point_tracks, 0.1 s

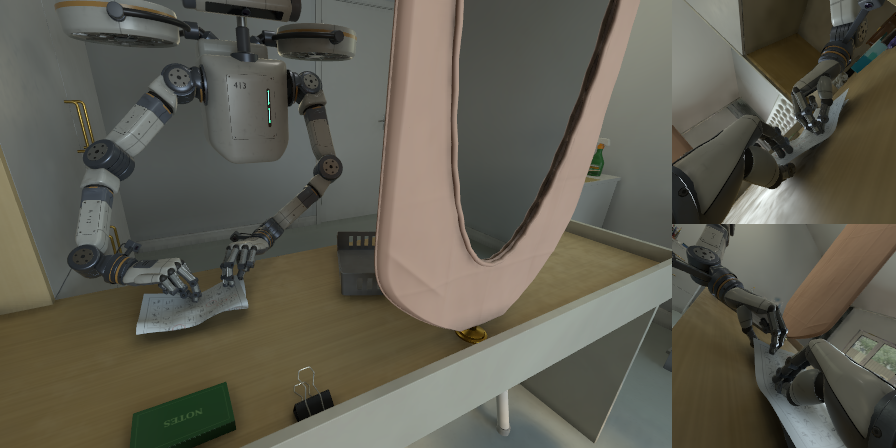R -322 163 721, 59 75 30, 81 -55 -21, 0, tips 15 43 124, 24 49 125, 6 49 125, -10 43 56, -22 42 51. L -246 141 757, -7 88 -47, 25 47 85, 12, tips 15 -33 125, 23 -60 125, 7 -61 125, -10 -41 66, -22 -40 59. Camera 438, 2 -93 -36
0: (152.8, 256.8, 0.686)
1: (189.9, 297.0, 0.723)
2: (196.1, 292.5, 0.719)
3: (0.015, 0.043, 0.124)
4: (0.024, 0.049, 0.125)
5: (0.006, 0.049, 0.125)
6: (-0.010, 0.043, 0.056)
7: (-0.022, 0.042, 0.051)
10: (242.4, 236.7, 0.814)
11: (235.2, 284.1, 0.771)
12: (228.1, 279.8, 0.744)
13: (0.015, -0.033, 0.125)
14: (0.023, -0.060, 0.125)
15: (0.007, -0.061, 0.125)
16: (-0.010, -0.041, 0.066)
17: (-0.022, -0.040, 0.059)

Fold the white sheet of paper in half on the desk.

0: (152.2, 252.1, 0.682)
1: (189.4, 292.8, 0.720)
2: (195.8, 288.2, 0.715)
3: (0.016, 0.053, 0.120)
4: (0.022, 0.043, 0.123)
5: (0.005, 0.044, 0.123)
6: (-0.011, 0.043, 0.056)
7: (-0.022, 0.041, 0.051)
13: (0.015, -0.033, 0.124)
15: (0.007, -0.060, 0.125)
16: (-0.010, -0.041, 0.065)
17: (-0.021, -0.040, 0.059)
